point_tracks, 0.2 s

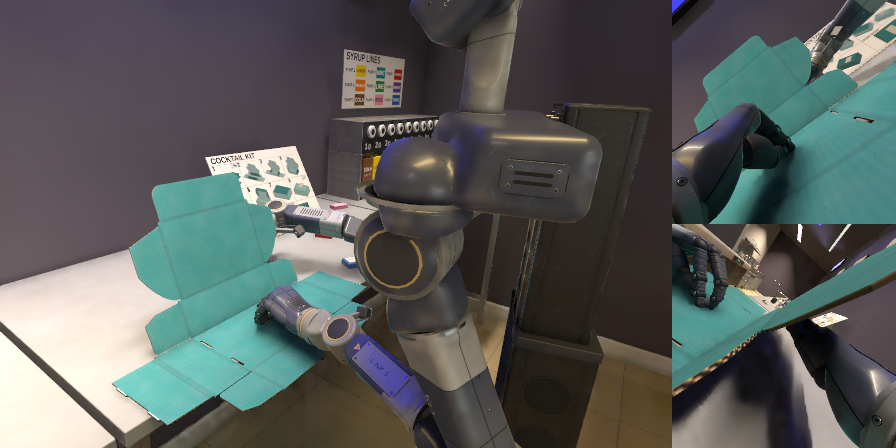R -250 139 1040, -28 94 -19, -36 -28 -89, 29, tips 55 104 74, 27 143 97, 4 154 102, -18 145 97, -40 122 85. L -135 199 906, -54 48 69, 46 85 -24, 0, tips 12 -50 122, 22 -47 124, 3 -52 127, -13 -47 122, -28 -49 110. Base. Camera 1368, 4 -95 -31
0: (248.9, 233.3, 1.063)
1: (239.3, 281.0, 1.062)
2: (227.8, 277.6, 1.018)
3: (0.055, 0.104, 0.074)
4: (0.027, 0.143, 0.097)
5: (0.004, 0.154, 0.102)
6: (-0.018, 0.145, 0.097)
7: (-0.040, 0.122, 0.085)
10: (298.9, 295.3, 0.823)
11: (274.1, 320.0, 0.903)
12: (270.2, 311.6, 0.908)
13: (0.012, -0.050, 0.122)
14: (0.022, -0.047, 0.124)
15: (0.003, -0.052, 0.127)
16: (-0.013, -0.047, 0.122)
17: (-0.028, -0.049, 0.110)
base: (0.000, 0.000, 0.000)

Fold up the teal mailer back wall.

0: (251.7, 235.5, 1.055)
1: (242.5, 283.6, 1.054)
2: (231.3, 280.6, 1.010)
3: (0.056, 0.104, 0.074)
4: (0.028, 0.144, 0.096)
5: (0.004, 0.153, 0.102)
10: (297.7, 298.3, 0.827)
11: (273.5, 323.4, 0.907)
12: (269.5, 315.0, 0.912)
13: (0.016, -0.049, 0.122)
14: (0.021, -0.044, 0.123)
15: (0.004, -0.046, 0.124)
16: (-0.012, -0.046, 0.122)
